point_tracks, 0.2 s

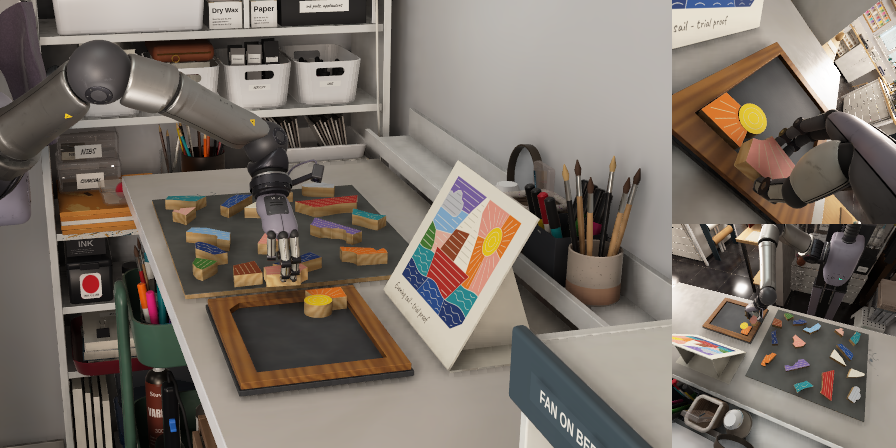R -77 70 1694, 0 95 32, 22 32 -92, 33, tips 13 16 105, 20 62 105, 5 61 106, -8 36 47. Base. Camera 675, 0 -95 -32
0: (284.0, 193.8, 1.655)
1: (281.9, 262.1, 1.718)
2: (288.0, 274.3, 1.669)
3: (0.013, 0.016, 0.105)
4: (0.020, 0.062, 0.105)
5: (0.005, 0.061, 0.106)
6: (-0.008, 0.036, 0.047)
base: (0.000, 0.000, 0.000)

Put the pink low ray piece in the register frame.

0: (284.6, 201.2, 1.636)
1: (283.6, 272.1, 1.692)
2: (287.3, 281.0, 1.656)
3: (0.014, 0.029, 0.102)
4: (0.020, 0.055, 0.104)
5: (0.005, 0.054, 0.103)
6: (-0.008, 0.035, 0.048)
